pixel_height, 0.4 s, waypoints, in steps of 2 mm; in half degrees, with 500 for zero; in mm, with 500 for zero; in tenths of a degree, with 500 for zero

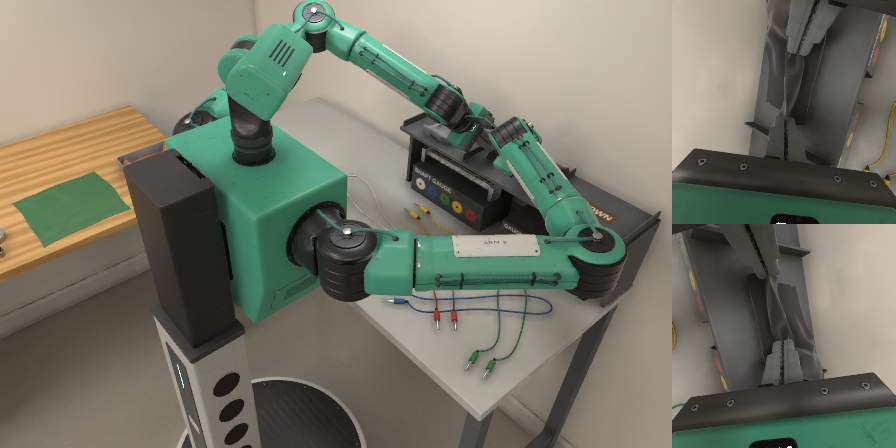R 453 798 1199, 39 70 60, 57 -69 44, 2. L 390 796 1273, 67 69 25, -55 70 -46, 2. Base. Camera 1891, 0 64 77, 100 0 0

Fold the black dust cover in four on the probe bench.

R511169541496500504498 L480152541496500505498 B500500500
